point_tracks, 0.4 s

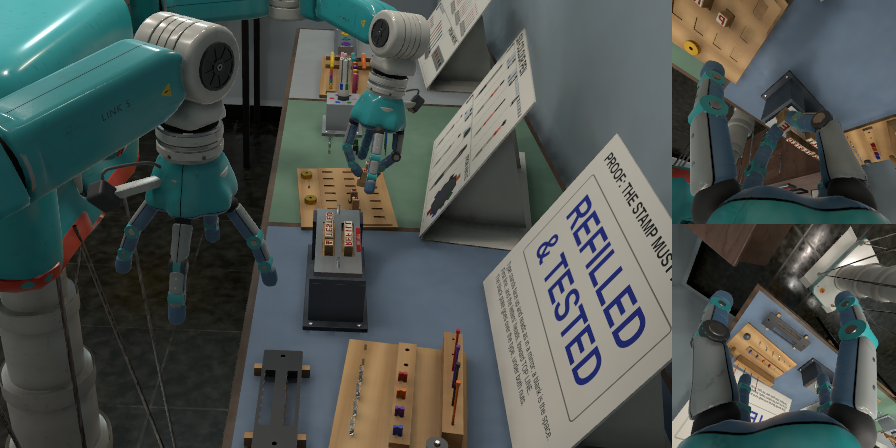R -138 44 781, -5 87 49, 9 -48 87, 126, tips 0 -73 123, 72 0 123, 0 72 123, -72 0 123. L 46 -83 1240, -22 90 38, 98 18 12, 7, tips 0 11 122, 80 0 120, 0 -9 122, -80 0 120. Base. Camera 678, 5 -87 -49
0: (189.9, 156.7, 0.722)
1: (175.6, 311.1, 0.717)
2: (211.6, 231.2, 0.844)
3: (0.000, -0.073, 0.123)
4: (0.072, 0.000, 0.123)
5: (0.000, 0.072, 0.123)
6: (-0.072, 0.000, 0.123)
10: (383.0, 96.0, 1.195)
11: (373.2, 171.5, 1.242)
12: (356.2, 168.1, 1.239)
13: (0.000, 0.011, 0.122)
14: (0.080, 0.000, 0.120)
15: (0.000, -0.009, 0.122)
16: (-0.080, 0.000, 0.120)
base: (0.000, 0.000, 0.000)

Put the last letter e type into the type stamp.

0: (189.7, 156.5, 0.722)
1: (175.5, 310.9, 0.717)
2: (211.5, 231.0, 0.845)
10: (373.1, 122.0, 1.153)
11: (355.8, 199.1, 1.194)
12: (343.0, 195.7, 1.191)
13: (0.000, 0.003, 0.118)
15: (0.000, 0.001, 0.116)
